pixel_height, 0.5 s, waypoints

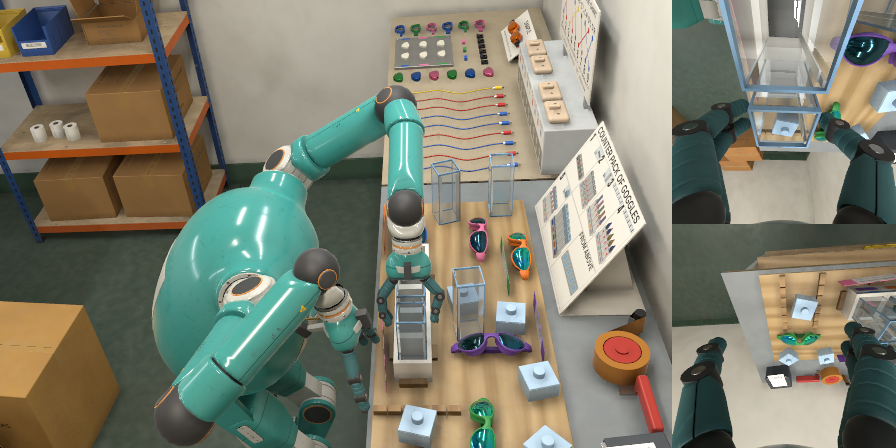R -49 953 835, 25 97 -2, 9 0 100, 126, tips 0 -75 146, 12 74 147, -12 74 147. L 43 1056 1058, -2 95 -31, 100 -1 -10, 76, tips 0 47 145, 12 -46 146, -12 -46 146. Base. Camera 1220, -6 60 79, 99 11 0

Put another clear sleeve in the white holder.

Ri500500500m500500500 L413297208504498500503t500501500i500498500m500498500 B500500500
